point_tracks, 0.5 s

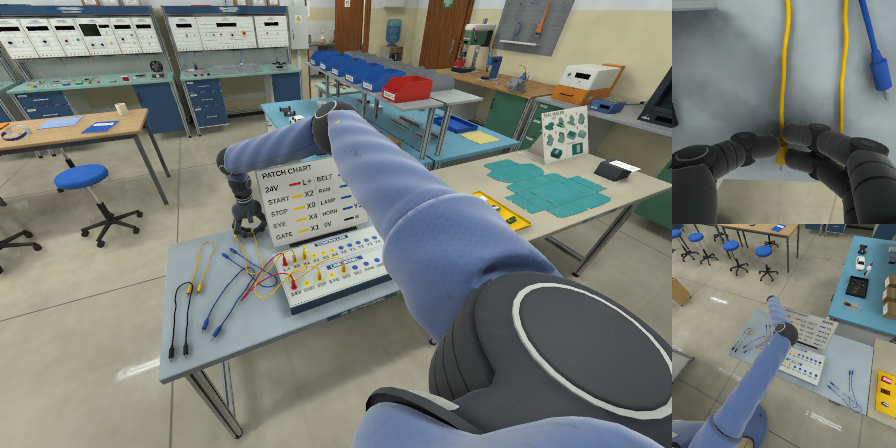R -350 37 1150, -4 71 71, -93 23 -29, 2, tips 0 -16 159, 15 7 160, -15 12 161. Base. Head -44 38. Camera 757, 0 -78 -62
0: (246.4, 210.8, 1.065)
1: (254.4, 231.2, 1.153)
2: (248.9, 232.5, 1.147)
3: (0.000, -0.016, 0.159)
4: (0.015, 0.007, 0.160)
5: (-0.015, 0.012, 0.161)
base: (0.000, 0.000, 0.000)
head: (-0.776, 0.665)

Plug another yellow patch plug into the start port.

0: (237.1, 194.9, 0.982)
1: (246.1, 218.3, 1.070)
2: (240.8, 219.4, 1.064)
3: (0.000, -0.003, 0.151)
4: (0.015, -0.003, 0.155)
5: (-0.015, 0.000, 0.155)
